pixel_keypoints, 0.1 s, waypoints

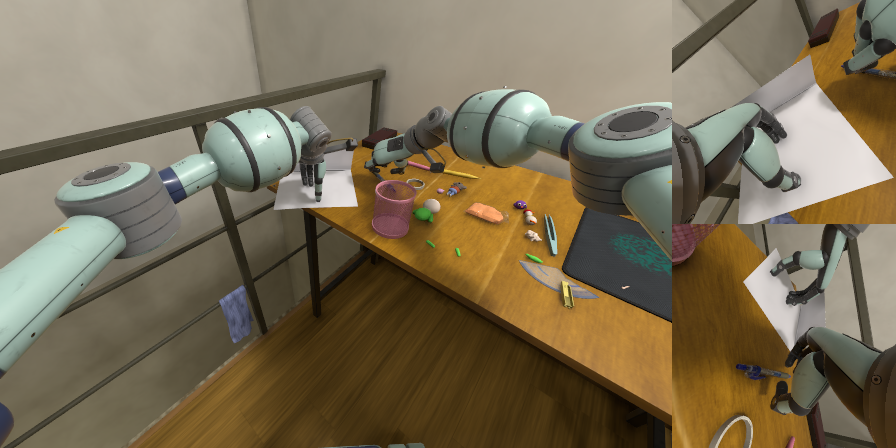R 137 -145 750, 9 29 95, -99 -9 12, 14, tips 18 26 106, 17 67 107, 6 43 74, -10 40 66. L -51 -93 706, -1 78 63, 17 62 -77, 60, tips 15 -9 124, 21 -84 125, 4 -84 125, -12 -85 122. Camera 1124, 0 -78 -63

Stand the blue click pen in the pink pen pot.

R551394517554429514539427515t500500500i500501500m501500500 L478384506480459507478439500t500500500i500500500m500502500r500500500
